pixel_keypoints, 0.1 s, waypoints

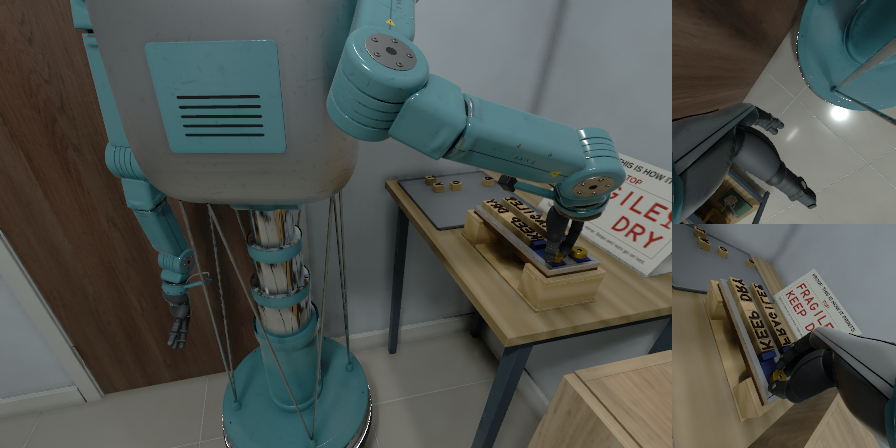R 378 48 604, 2 85 52, 72 -37 58, 17, tips 16 31 124, 21 63 125, 4 63 126. L -416 309 906, -2 92 -40, 23 -38 -90, 96, tips 15 12 123, 21 -106 124, 4 -106 125. Base. Camera 1268, -3 -85 -52

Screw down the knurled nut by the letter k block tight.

R740446499713544508719536492t501511497i499494498m500496499 L349607500336673500344678500t500500500 B500500500
